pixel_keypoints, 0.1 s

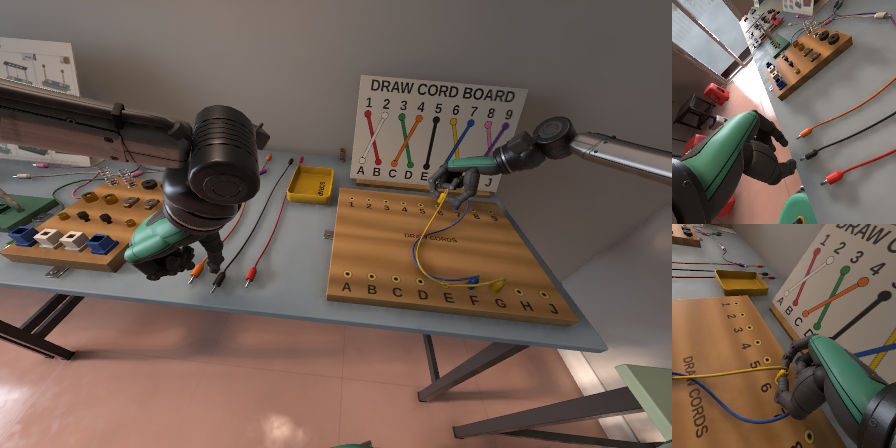R 254 -57 545, -32 79 53, -56 -60 56, 1, tips 17 34 106, 21 56 109, 7 45 63, -10 43 56, -22 41 51. L -203 61 336, -5 72 69, 99 12 -4, 12, tips 15 -28 124, 15 -66 125, 6 -44 74, -10 -40 66, -22 -39 59. Base. Camera 1162, 6 -72 -69

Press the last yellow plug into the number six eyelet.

R633397507604468510600463502t502511495i499488493m500500500r500500500l501500500 L326465500374561500355557500t500500500i500501500m500500500r500500500l500500500 B500500500
